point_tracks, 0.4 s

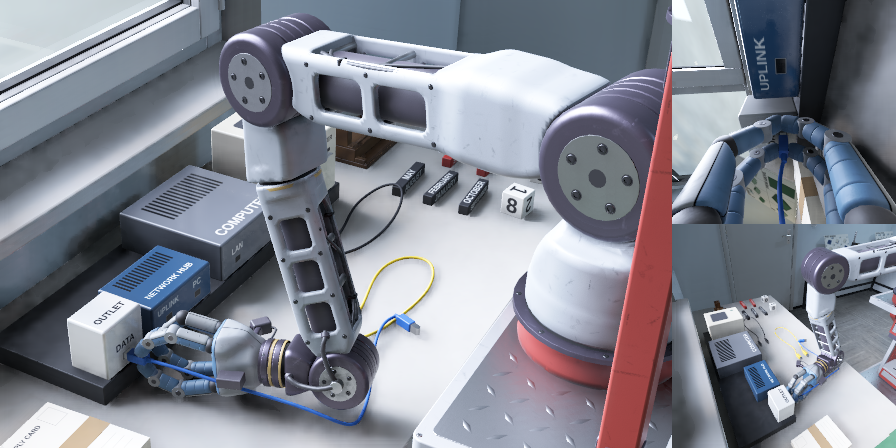R -234 161 1422, -97 -7 21, 4 88 48, 0, tips 18 -6 144, 18 3 142, -18 10 144, -18 -11 145. Base. Camera 1661, 2 -86 -51
0: (241.2, 358.6, 1.396)
1: (149.8, 343.1, 1.417)
2: (151.8, 356.1, 1.427)
3: (0.018, -0.006, 0.144)
4: (0.018, 0.003, 0.142)
5: (-0.018, 0.010, 0.144)
6: (-0.018, -0.011, 0.145)
base: (0.000, 0.000, 0.000)

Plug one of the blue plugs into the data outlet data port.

0: (238.9, 356.0, 1.403)
1: (146.9, 341.4, 1.420)
2: (148.6, 354.3, 1.430)
3: (0.018, 0.018, 0.128)
4: (0.018, -0.028, 0.120)
5: (-0.018, -0.029, 0.117)
6: (-0.018, 0.029, 0.117)
